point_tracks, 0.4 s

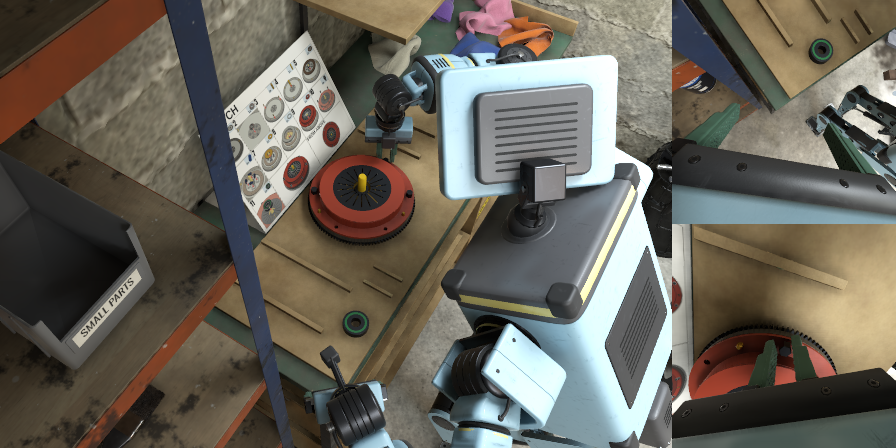R 126 -171 1538, 0 57 82, 100 4 -2, 21. L 11 305 1107, -9 12 99, 98 -16 11, 110. Base. Camera 1237, 0 -57 -82
0: (388.2, 121.7, 1.440)
1: (376.8, 155.1, 1.539)
2: (392.9, 155.6, 1.538)
10: (348.3, 402.9, 0.988)
11: (375.9, 384.5, 1.113)
12: (305.7, 397.9, 1.100)
base: (0.000, 0.000, 0.000)

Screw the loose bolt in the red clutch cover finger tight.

0: (388.3, 121.7, 1.440)
1: (380.9, 155.3, 1.539)
2: (388.9, 155.5, 1.538)
